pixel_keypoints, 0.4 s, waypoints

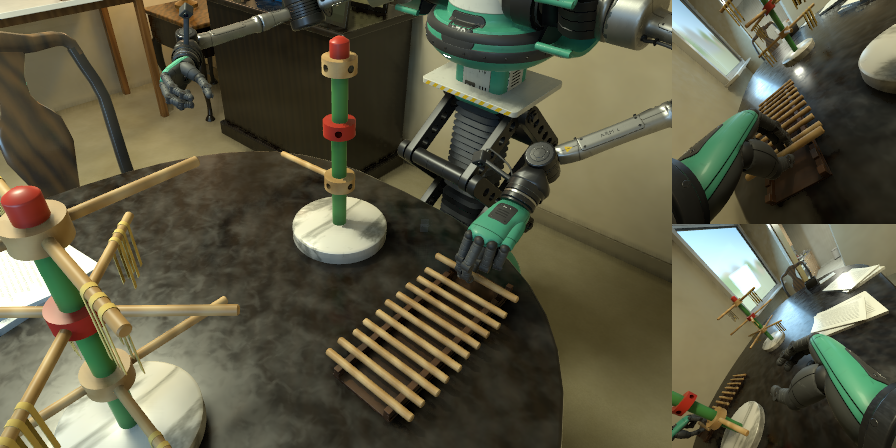R -285 -264 1006, 69 62 -37, -70 43 -57, 30, tips 15 24 124, 24 69 126, 6 69 125, -10 40 67, -21 39 59. L 233 84 848, -18 88 45, 68 -21 70, 7, tips 15 -36 124, 23 -58 125, 7 -57 125, -10 -40 61, -21 -40 55. Base. Camera 627, 0 -79 -61

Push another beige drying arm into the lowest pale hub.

R330265500371305498353313502t500500500i500499500m500500500r500500500l500501500 L626429451606523458598525468t501489497i499506498m500506497r500499497l500499497 B500500500
